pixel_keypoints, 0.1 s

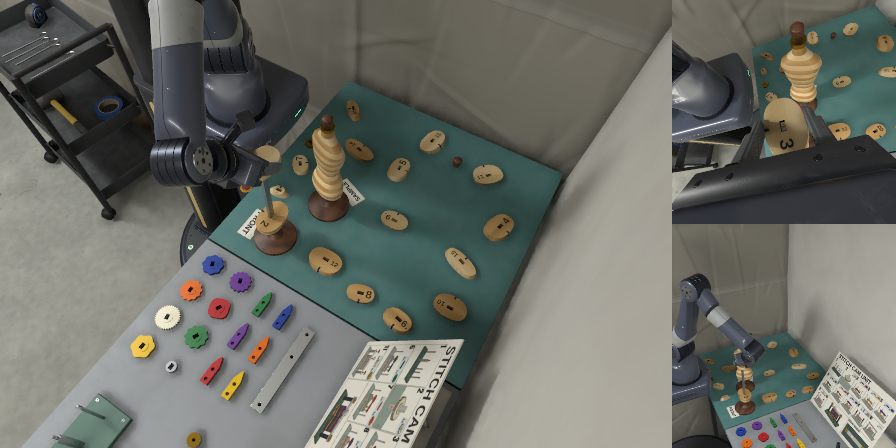R -141 -120 895, 37 -14 92, 85 45 -27, 58. Base. Camera 986, 1 -53 -85

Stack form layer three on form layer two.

R389410508411395506441419508 B500500500
